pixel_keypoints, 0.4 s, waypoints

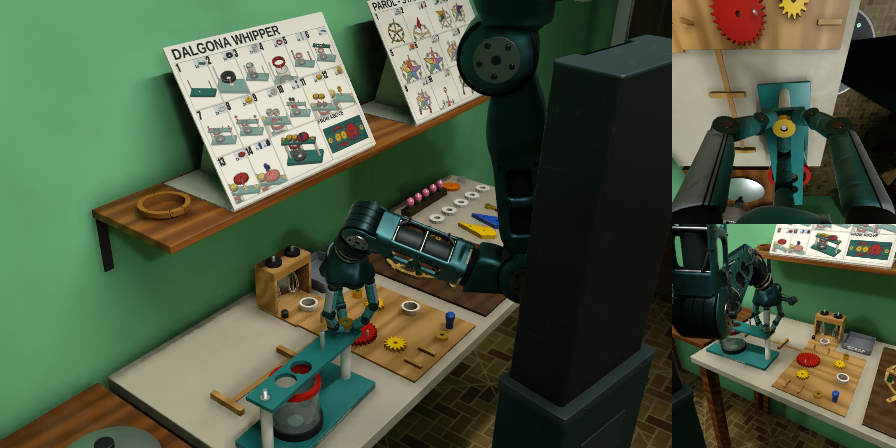R 19 179 1313, -1 89 45, 36 42 -83, 22, tips 0 -18 152, 16 9 153, -18 11 153. Base. Camera 1698, 0 -89 -45

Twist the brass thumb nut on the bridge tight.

R510559500507637496511648505t500505498i492495496m510494496 B500500500
